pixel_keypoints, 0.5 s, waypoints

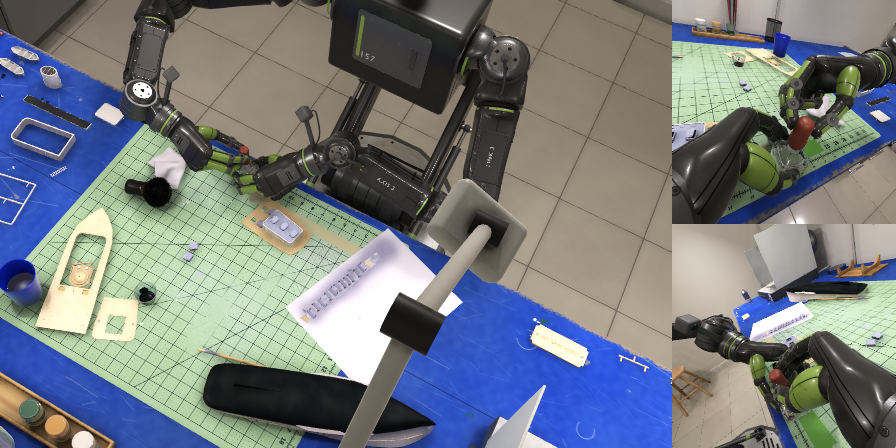R -196 -146 1534, 82 12 56, 25 80 -54, 14, tips 16 34 124, 23 64 126, 6 62 125, -10 43 56, -22 42 50. L -186 -112 1586, -65 -11 75, 62 -65 44, 35, tips 15 -22 124, 24 -71 125, 7 -73 125, -10 -43 56, -22 -42 51. Camera 2110, 8 -50 -86

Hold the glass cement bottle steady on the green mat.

R348379503403388501404400506t500518494i500490497m500492497r501499500l501499501 L445425500418410498405428502t502476493i499512497m499514496r500500500l500500500
